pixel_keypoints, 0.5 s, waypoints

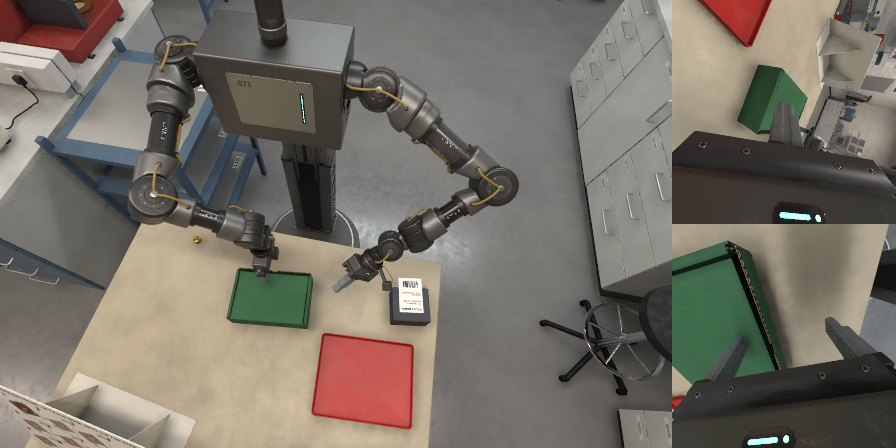R -226 133 1151, 0 46 89, 9 -88 46, 109. L 5 192 1024, -72 63 31, -57 -26 -78, 0. Base. Camera 2036, 0 -45 -89

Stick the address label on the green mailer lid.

R415536460421583465428532462 L551531549520570515525573536
